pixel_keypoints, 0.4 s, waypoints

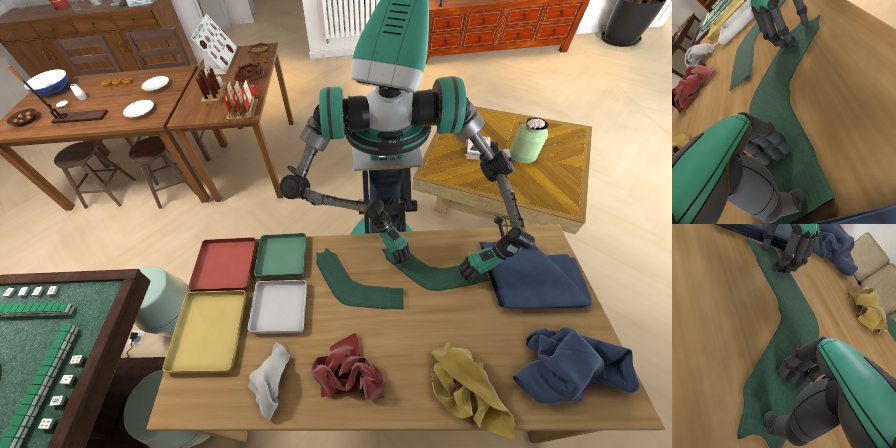R 239 110 1272, 8 60 80, 69 54 -48, 43, tips 15 18 124, 21 76 125, 4 76 125, -12 77 122, -28 79 109. L 504 171 1193, 11 61 78, 98 -18 0, 44, tips 15 -17 124, 21 -76 126, 4 -76 125, -12 -77 122, -28 -79 109. Base. Camera 1108, -9 -61 -79

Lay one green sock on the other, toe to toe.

R562515503552533505567550500t500501500i500499500m500499500r500498500l500499500 L643542502643565502627571502t500499500i500501500m500501500r500502500l500500500 B500500500
